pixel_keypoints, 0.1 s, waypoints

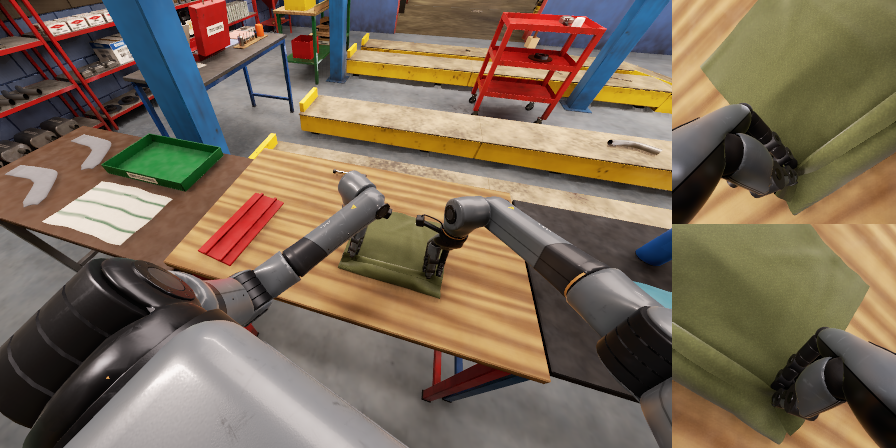R 263 137 701, -20 95 23, 26 -18 95, 0, tips 16 39 124, 24 51 125, 6 49 125, -13 48 120. L 54 82 745, -20 95 24, -26 18 -95, 0, tips 17 -36 124, 24 -50 125, 6 -47 124, -14 -43 56. Base. Camera 651, 0 -65 -76

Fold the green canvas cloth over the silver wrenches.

R602512510591573512590569511t503524490i499486494m500492496r500501500 L525484509516541511517539511t504472489i499514494m500510493r500500500
